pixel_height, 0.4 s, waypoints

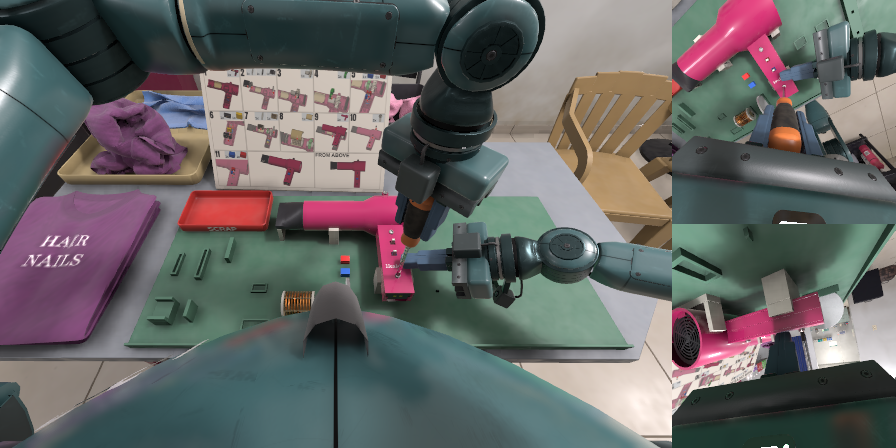R 124 415 250, -86 46 24, -27 0 -96, 0. L 102 280 226, 1 100 0, 70 0 -71, 29. Base. Head 0 52. Camera 508, 0 78 62, 100 0 0

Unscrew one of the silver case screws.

R408261090499500499500 L415222227499389500471 B499500500
